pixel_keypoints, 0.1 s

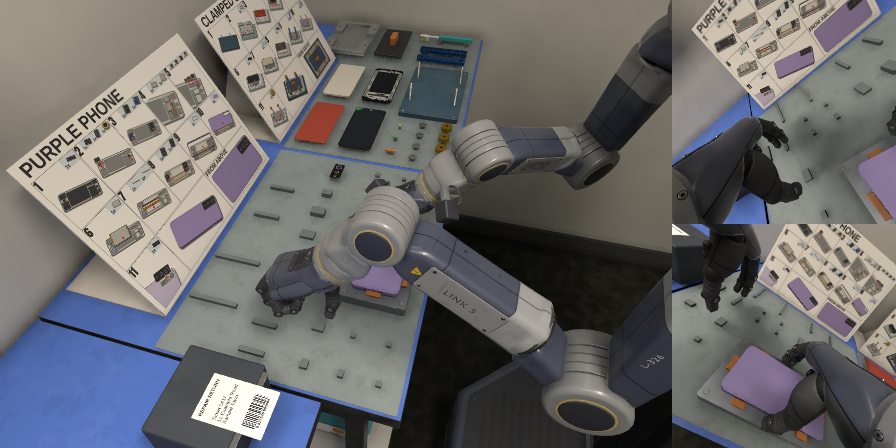R 80 46 806, -3 77 63, -95 -21 21, 86, tips 16 -4 124, 23 97 125, 6 98 125, -10 41 66, -21 39 59. L -46 118 701, 3 71 70, 95 19 -24, 62, tips 15 -9 125, 23 -85 125, 6 -86 126, -10 -40 66, -22 -39 60. Base. Camera 636, -3 -71 -71

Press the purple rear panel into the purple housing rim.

R554450497577548498518528497t500500500i500500500m500501500r500500500l500500500 L460536500495630499441609501t500500500i500500500m500500500r500500500l500500500 B500500500
